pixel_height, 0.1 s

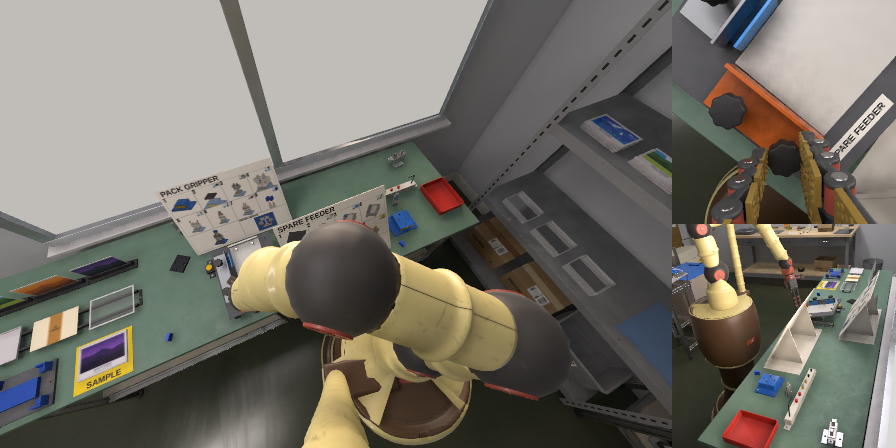R -236 850 174, -9 98 19, 41 -14 90, 26. Base. Camera 948, 0 88 48, 100 0 0

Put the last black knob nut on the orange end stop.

R267294095500500500491 B500500500
